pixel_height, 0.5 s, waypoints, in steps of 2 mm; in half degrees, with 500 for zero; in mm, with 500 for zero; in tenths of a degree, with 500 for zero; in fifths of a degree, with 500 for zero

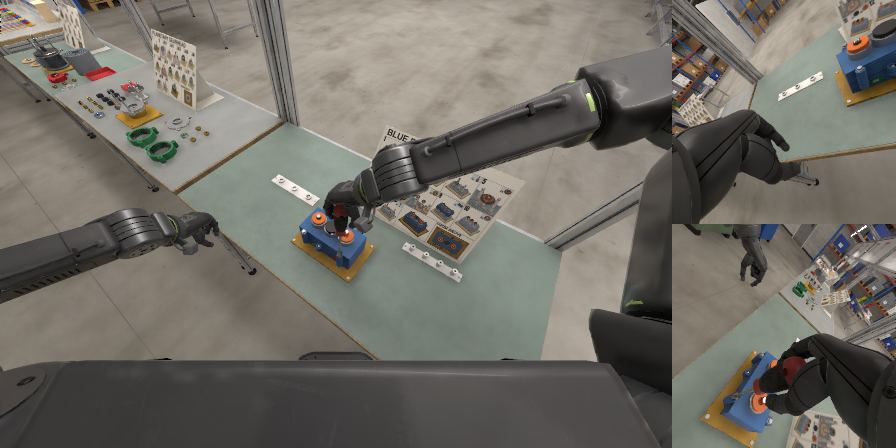R 14 409 289, 3 100 -1, -78 3 62, 37, tips 12 14 104, 20 65 105, 5 63 105, -8 34 51, -18 33 47. L -322 508 297, 0 100 0, -17 0 -99, 10, tips 13 -24 105, 13 -56 106, 5 -37 62, -9 -34 55, -18 -33 50. Base. Head 0 56. Camera 1550, 0 83 56, 100 0 0

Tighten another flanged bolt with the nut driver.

R340216572499402503501t500500500i500500500m500500500r500500503l501499504 L212237521500500500499t500500500i500500500m500501499r500500500l500500500 B500500500 E499500
